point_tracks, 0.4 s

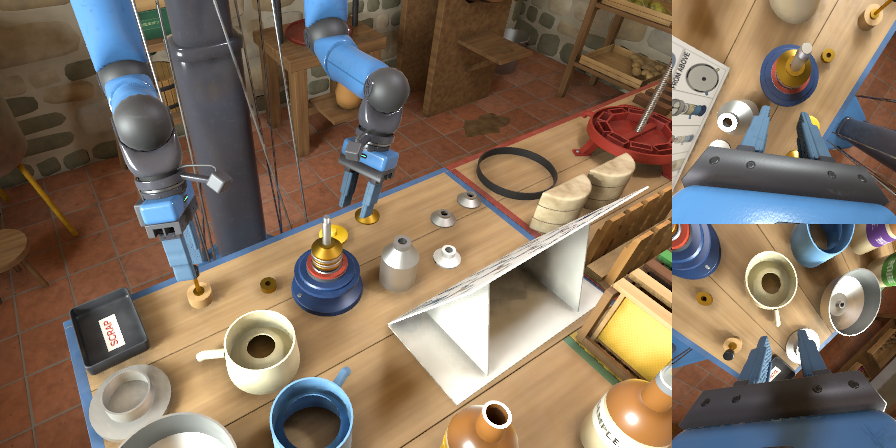R -228 62 734, 14 89 43, 2 43 -90, 39. L 39 -36 909, -22 86 46, -78 -43 45, 39. Base. Camera 776, 1 -72 -69
0: (165.2, 192.1, 0.683)
1: (193.0, 254.0, 0.760)
2: (183.1, 273.2, 0.708)
10: (370.8, 145.8, 0.854)
11: (343.0, 198.0, 0.922)
12: (367.7, 210.9, 0.896)
base: (0.000, 0.000, 0.000)

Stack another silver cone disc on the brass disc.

0: (165.4, 192.0, 0.682)
1: (193.1, 254.0, 0.760)
2: (183.2, 273.2, 0.707)
10: (407.2, 143.0, 0.913)
11: (376.8, 191.6, 0.982)
12: (404.4, 205.0, 0.952)
